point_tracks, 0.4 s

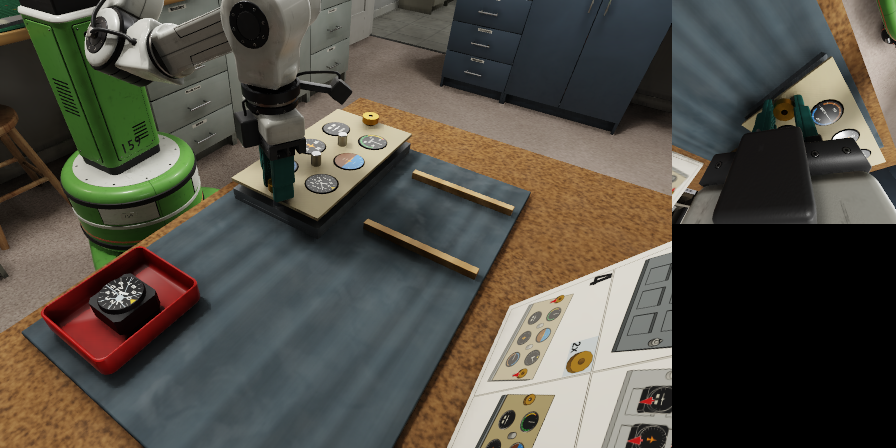R -83 -57 604, -3 75 67, -46 -60 65, 29. Camera 421, 4 -75 -66
0: (271.3, 104.8, 0.524)
1: (283.7, 192.6, 0.588)
2: (271.1, 174.0, 0.620)

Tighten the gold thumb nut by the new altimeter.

0: (271.0, 104.1, 0.523)
1: (274.2, 191.8, 0.587)
2: (280.1, 174.1, 0.619)
